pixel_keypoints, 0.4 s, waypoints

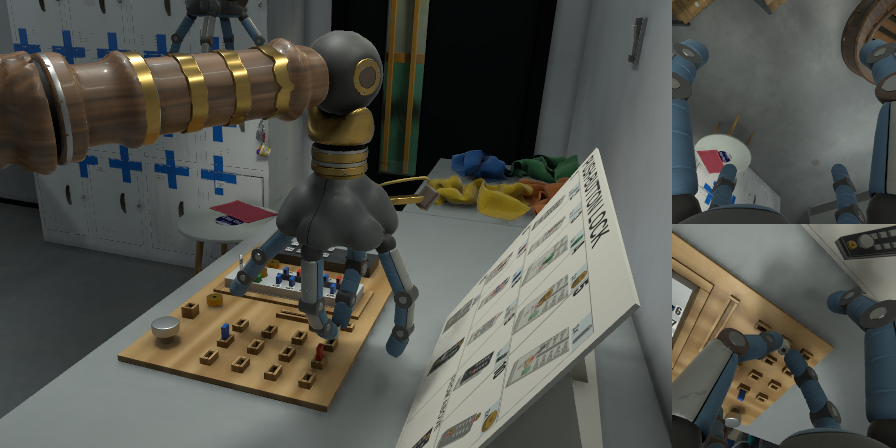R -2 113 668, -3 94 35, -45 30 -84, 10, tips 0 -15 179, 76 0 184, 0 14 177, -136 0 165. L -264 -355 1287, -3 94 35, -7 34 -94, 195, tips 0 110 179, 110 0 179, 0 -110 179, -110 0 179. Camera 402, 3 -94 -34

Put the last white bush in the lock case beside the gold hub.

R469449567468580557469591569t500502499i500500500m500498499r500500500 L381181500370272500395260500
